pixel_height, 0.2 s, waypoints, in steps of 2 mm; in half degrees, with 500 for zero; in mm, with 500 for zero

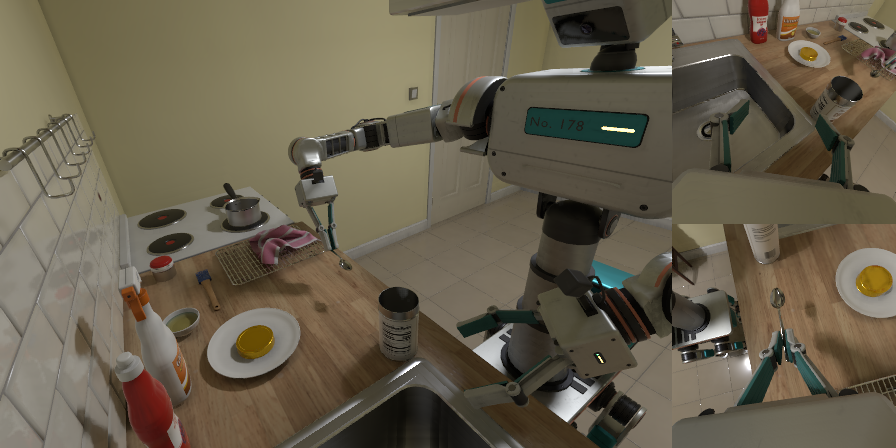R -50 434 755, 20 82 -54, -89 -8 -45, 8. L 165 408 342, -81 55 20, 24 0 97, 112. Camera 1457, -4 44 89, 100 8 0

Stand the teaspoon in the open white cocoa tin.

R331225543513475523500 L470359524
